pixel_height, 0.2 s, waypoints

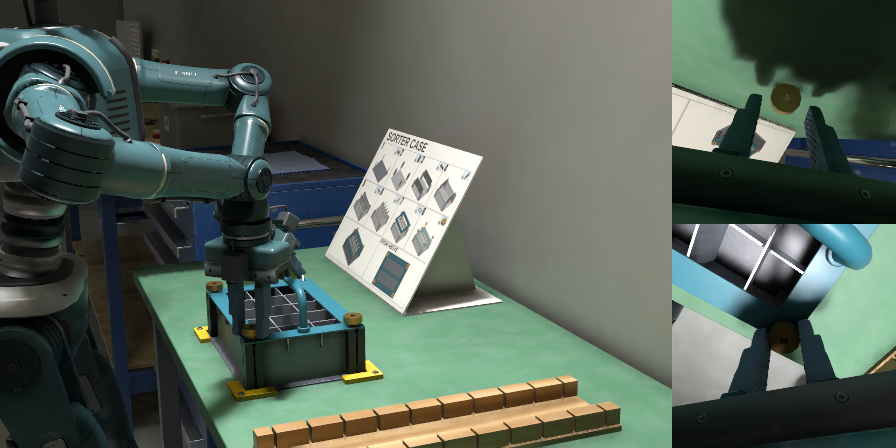R -129 435 1246, 0 100 0, 90 0 -43, 27. L -102 497 1736, 38 71 59, -84 0 54, 41. Base. Camera 529, -1 23 97, 100 3 0

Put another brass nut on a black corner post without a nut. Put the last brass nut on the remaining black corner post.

R250326093500500500474 L288277019500500500500 B500500500
